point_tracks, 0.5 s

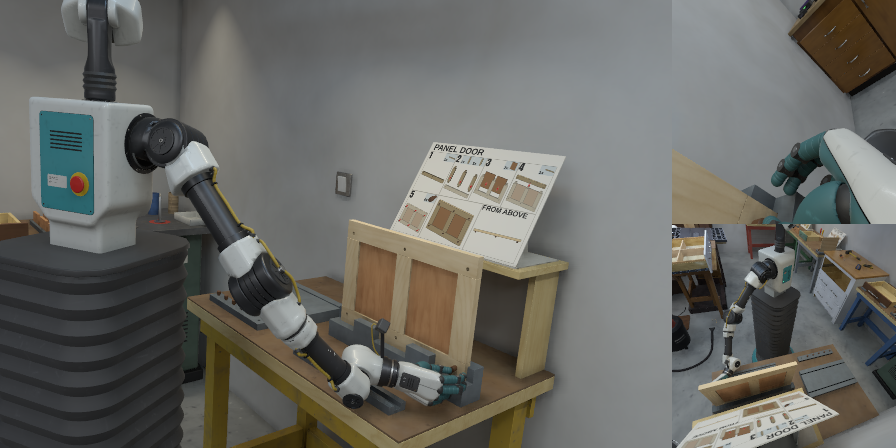R 263 338 1253, 80 8 60, 56 27 -78, 26, tips 15 26 124, 24 67 125, 6 67 125, -10 40 66, -22 39 59. Base. Camera 607, 8 -98 -19
0: (414.6, 378.5, 1.181)
1: (445.3, 369.1, 1.271)
2: (460.4, 379.0, 1.235)
3: (0.015, 0.026, 0.124)
4: (0.024, 0.067, 0.125)
5: (0.006, 0.067, 0.125)
6: (-0.010, 0.040, 0.066)
7: (-0.022, 0.039, 0.059)
base: (0.000, 0.000, 0.000)

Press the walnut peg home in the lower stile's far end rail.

0: (415.2, 378.5, 1.183)
1: (446.3, 369.4, 1.272)
2: (460.9, 379.1, 1.237)
4: (0.023, 0.068, 0.126)
5: (0.006, 0.068, 0.125)
6: (-0.010, 0.040, 0.065)
7: (-0.021, 0.039, 0.058)
base: (0.000, 0.000, 0.002)
